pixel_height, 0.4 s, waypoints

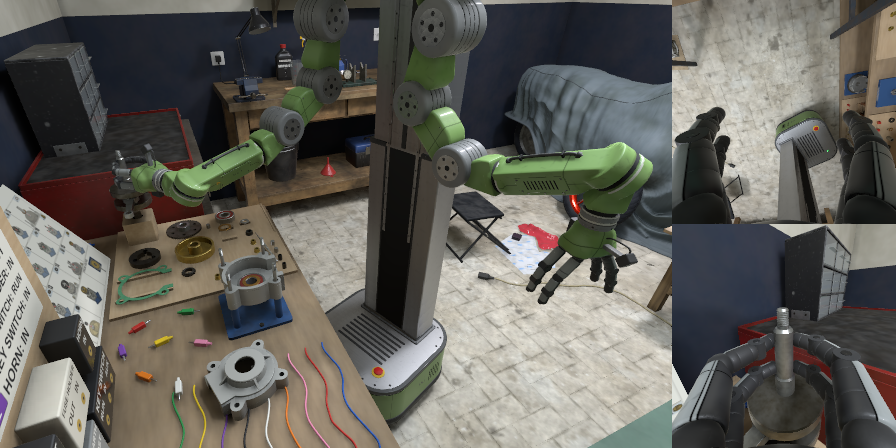R -582 417 972, -88 1 48, 48 0 88, 13, tips 18 -14 146, 18 15 145, -18 15 146, -18 -14 145. L 468 517 595, 0 100 0, -98 0 -20, 126, tips 18 74 147, 18 -74 147, -18 -74 147, -18 74 147. Base. Camera 645, 0 52 85, 100 1 0

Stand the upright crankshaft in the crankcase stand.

R114142303500500501487t501528485i500463477m500460475r500537477 L570286128500500500500 B500500500
